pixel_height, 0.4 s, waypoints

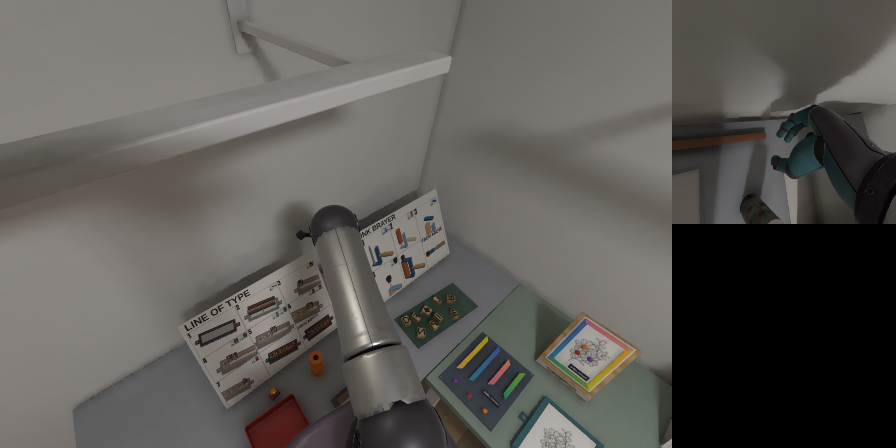R -21 885 747, 5 98 -19, 2 19 98, 29, tips 15 25 125, 24 69 126, 6 69 126, -10 40 66, -21 39 60. Base. Camera 979, 0 69 73, 100 0 0

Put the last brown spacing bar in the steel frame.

R328261061504484502499t500500500i500500500m500500500l500500500 B500500500
